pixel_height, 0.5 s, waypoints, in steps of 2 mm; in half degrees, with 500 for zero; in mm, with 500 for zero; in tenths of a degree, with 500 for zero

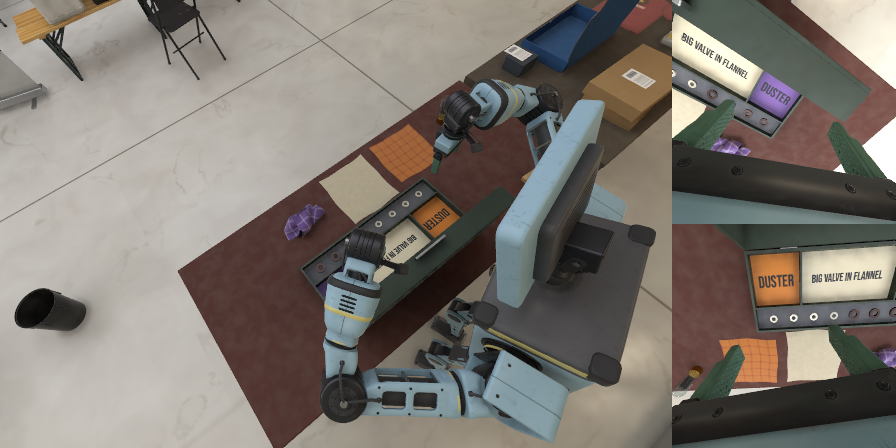R 274 839 640, 0 100 0, -68 0 -73, 99. L 10 835 261, 0 100 0, -54 0 -84, 110. Base. Camera 2036, -8 89 45, 100 9 0

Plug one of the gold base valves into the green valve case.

R464138585500539500486 L366275601 B500500500
